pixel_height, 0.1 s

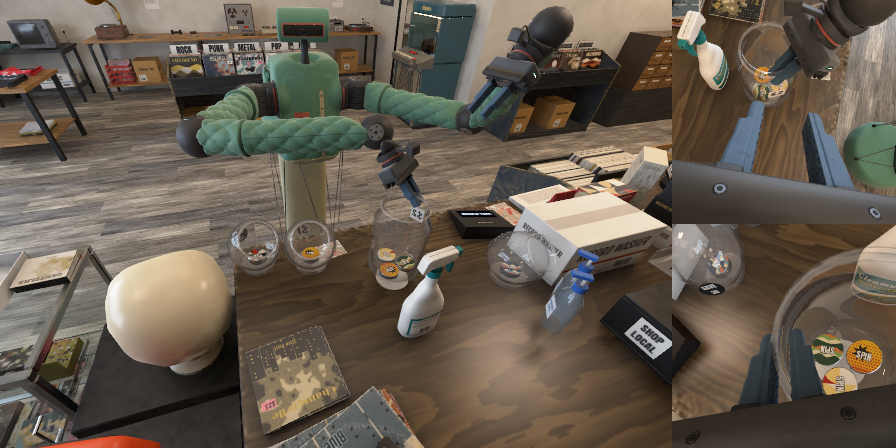R 219 462 665, 55 75 -36, -60 6 -80, 10. L 344 246 735, -61 75 -28, -36 5 93, 34. Camera 717, 1 63 77, 100 -1 0

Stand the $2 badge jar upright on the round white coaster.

R415202248499500501490 L479109471500500500500
